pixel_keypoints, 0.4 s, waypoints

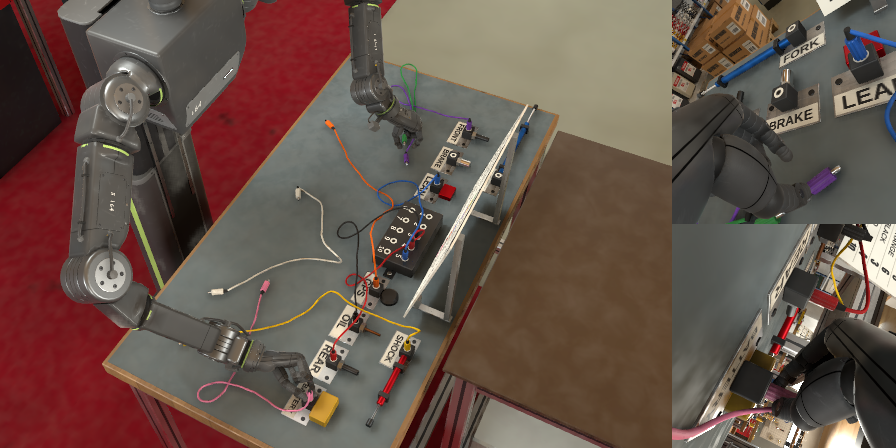R -58 337 1454, 53 83 -19, 83 -46 33, 0, tips 6 33 104, 13 52 107, 6 38 53, -9 36 47, -18 35 43. L 180 -199 1857, 3 62 78, -100 2 2, 13, tips 13 -22 105, 13 -57 105, 5 -37 62, -9 -34 55, -17 -33 50. Base. Camera 1381, -3 -63 -78

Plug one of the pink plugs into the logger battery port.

R438672500463757499476744502t508488501i500505499m499498509r500498506l501498506 L572329499563382499578382499t500500500i499500500m500500499r500500500l500500500 B500500500
